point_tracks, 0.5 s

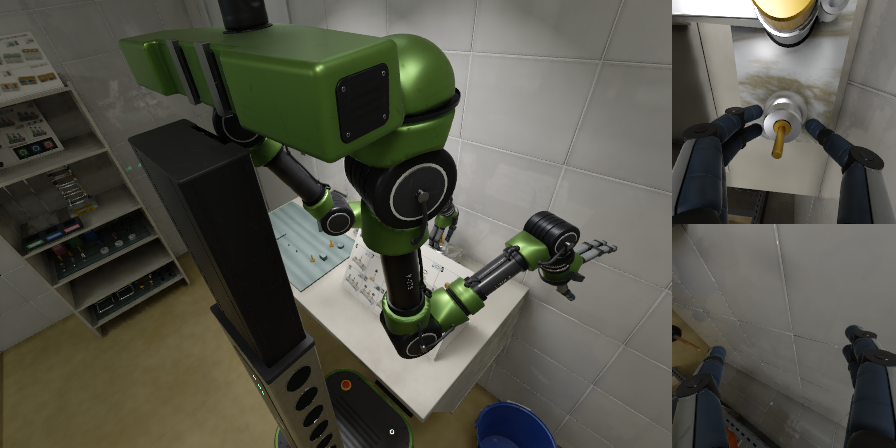R 611 117 782, 88 16 45, 33 -88 -34, 126, tips 0 -75 146, 12 74 147, -12 74 147. L 392 69 1191, 5 82 57, 79 -38 48, 47, tips 0 33 146, 12 -31 147, -12 -31 147. Base. Camera 939, -12 -78 -61
0: (558.5, 266.3, 0.728)
1: (569.2, 295.2, 0.806)
2: (604.8, 245.2, 0.757)
3: (0.000, -0.075, 0.146)
4: (0.012, 0.074, 0.147)
5: (-0.012, 0.074, 0.147)
10: (445.5, 214.7, 1.122)
11: (446.4, 238.0, 1.207)
12: (434.9, 245.4, 1.175)
13: (0.000, 0.033, 0.146)
14: (0.012, -0.031, 0.147)
15: (-0.012, -0.031, 0.147)
base: (0.000, 0.000, 0.000)

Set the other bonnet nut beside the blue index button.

0: (558.7, 266.4, 0.728)
1: (569.3, 295.3, 0.806)
2: (605.0, 245.3, 0.757)
10: (445.4, 214.7, 1.123)
11: (445.8, 238.6, 1.205)
12: (435.4, 244.8, 1.178)
13: (0.000, 0.028, 0.146)
14: (0.012, -0.026, 0.147)
15: (-0.012, -0.027, 0.147)
